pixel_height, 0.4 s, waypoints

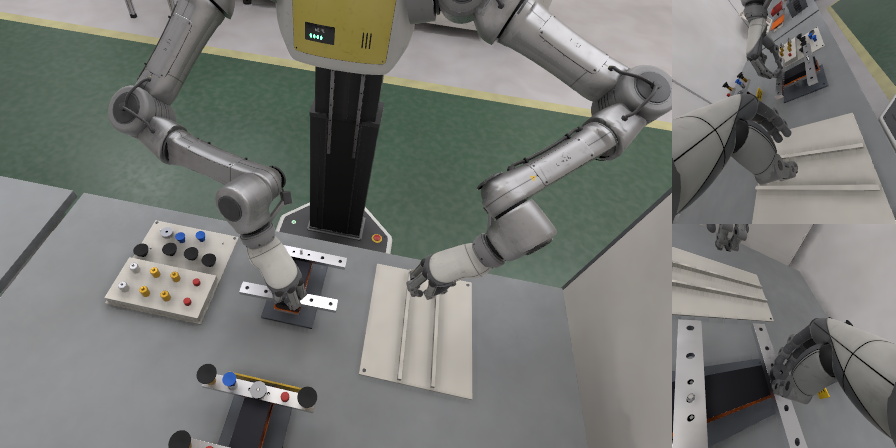R -61 755 382, 0 100 1, 58 1 -81, 21, tips 15 31 134, 26 68 135, 7 68 135, -11 47 60. L 240 726 387, 0 100 0, 98 0 18, 40, tips 14 -23 134, 26 -79 135, 7 -79 135, -11 -43 71. Base. Camera 860, 4 80 60, 100 -5 0

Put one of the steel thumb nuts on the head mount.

R287290103499600501485t502519494i498490497m499490496r500499500 L431285134t500500500i500500500m500500500r500500500 B500500500
